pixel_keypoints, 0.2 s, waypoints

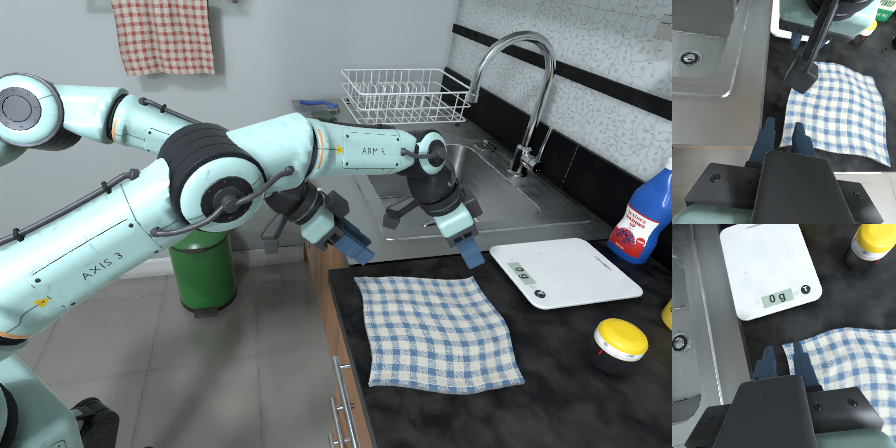R 233 50 689, 52 68 52, 9 56 -82, 27. L 46 44 688, 71 55 44, 8 56 -83, 27. Camera 1312, 4 -82 -57

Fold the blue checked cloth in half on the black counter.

R606472512629532508638557508 L475485506529554503527528502
